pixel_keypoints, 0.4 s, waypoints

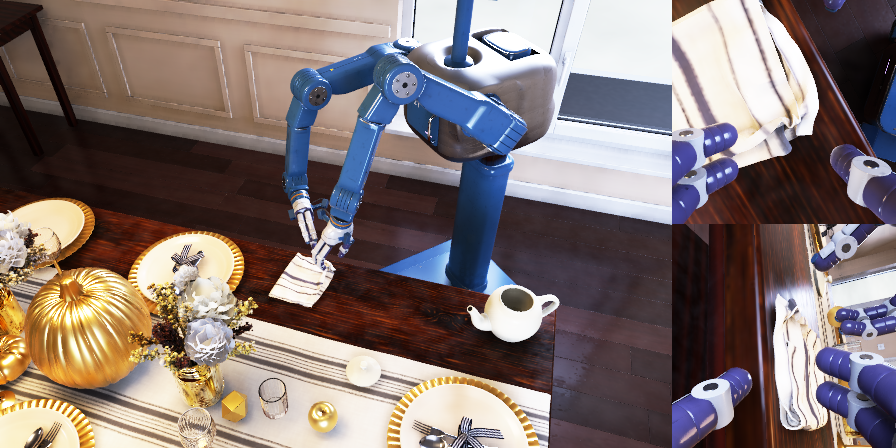R -70 55 1703, 26 81 -52, -16 -49 -86, 38, tips 0 -28 145, 12 27 146, -12 27 146. L -13 96 1598, -17 69 70, 77 -35 53, 56, tips 0 37 146, 12 -36 146, -12 -36 146. Camera 1220, -2 -73 -68

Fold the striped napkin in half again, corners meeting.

R466478500478533502474518498t500500500i500500500m500500500 L502506506501547498487551512t500485500i500514500m500514500
